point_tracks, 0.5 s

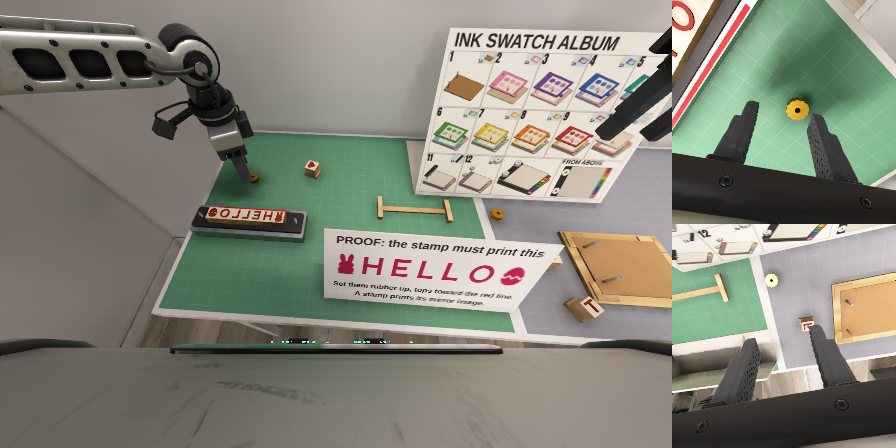R 372 -119 279, 0 52 86, 100 3 -1, 47. L -201 -123 488, 1 52 85, -39 -78 48, 47. Base. Head 0 59. Camera 419, 0 -52 -86
0: (808.5, -7.2, 0.176)
1: (606.5, 126.7, 0.280)
2: (661.3, 127.8, 0.279)
10: (217.8, 115.5, 0.386)
11: (239.8, 156.9, 0.504)
12: (245.8, 177.3, 0.472)
base: (0.000, 0.000, 0.000)
head: (0.001, 1.029)

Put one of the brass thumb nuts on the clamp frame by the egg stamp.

0: (808.6, -7.2, 0.176)
1: (606.6, 126.7, 0.280)
2: (661.4, 127.9, 0.279)
10: (225.1, 119.0, 0.412)
11: (243.7, 158.0, 0.530)
12: (250.3, 176.3, 0.499)
